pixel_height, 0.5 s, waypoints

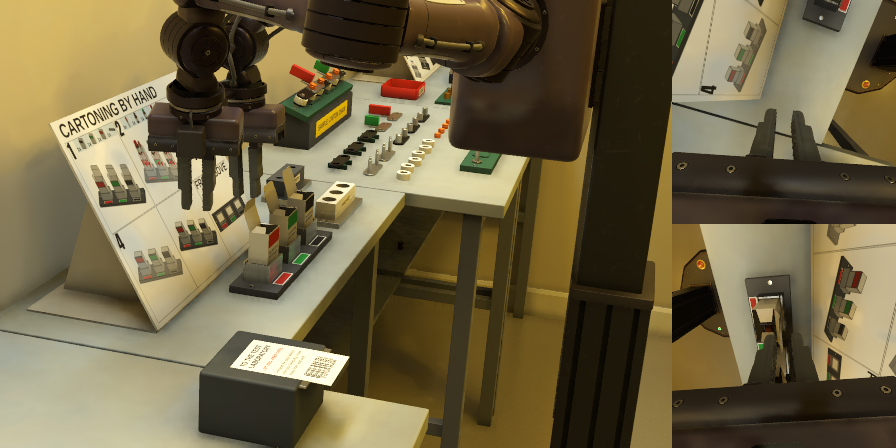R -103 468 1527, 8 100 -2, -96 8 27, 15. L -152 427 1333, 1 98 17, 100 0 -5, 15. Base. Camera 612, 2 32 95, 100 -6 0

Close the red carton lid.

R240189139495500482500 L196198185500500500500 B500500500
